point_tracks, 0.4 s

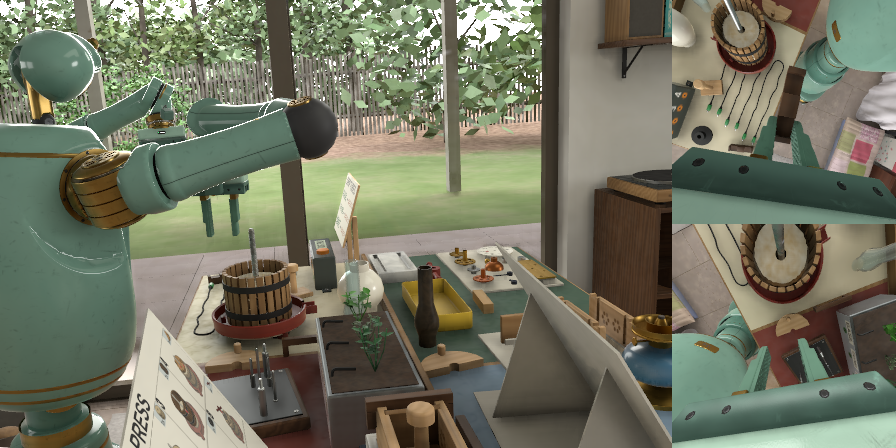R -222 11 1205, 6 97 23, 100 -4 -7, 40. L -412 -114 1501, 16 98 -11, -96 13 -23, 21. Base. Camera 1332, -7 -97 -22
0: (215.4, 168.1, 1.177)
1: (207.0, 229.3, 1.207)
2: (236.8, 228.0, 1.203)
10: (160.6, 129.1, 1.515)
11: (157.9, 177.3, 1.497)
12: (175.2, 175.5, 1.506)
base: (0.000, 0.000, 0.000)

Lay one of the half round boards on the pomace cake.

0: (222.0, 218.4, 1.178)
1: (213.3, 279.1, 1.204)
2: (243.6, 276.9, 1.205)
10: (160.6, 129.2, 1.515)
11: (162.3, 176.9, 1.499)
12: (170.9, 176.0, 1.504)
